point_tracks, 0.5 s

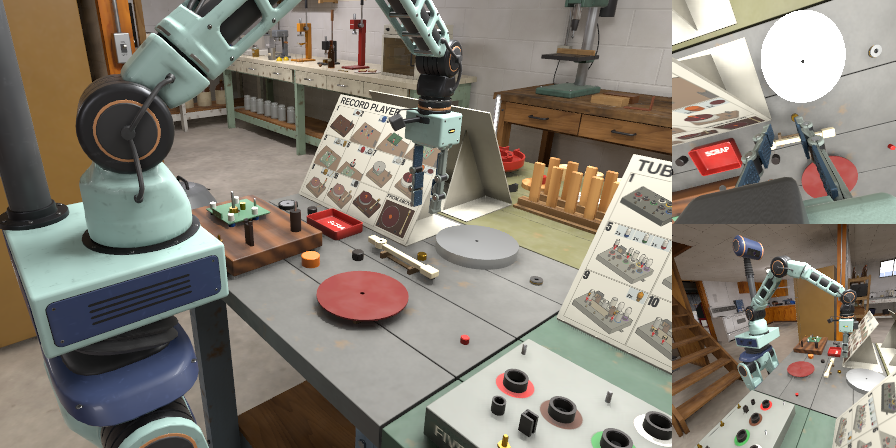R 187 -52 1028, -1 92 40, 61 32 -72, 40. Base. Camera 487, 0 -92 -40
0: (430.2, 141.6, 0.979)
1: (414.6, 194.2, 1.049)
2: (435.9, 202.4, 1.006)
base: (0.000, 0.000, 0.000)

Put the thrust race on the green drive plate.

0: (487.8, 165.6, 0.931)
1: (467.8, 219.0, 1.001)
2: (492.5, 228.8, 0.958)
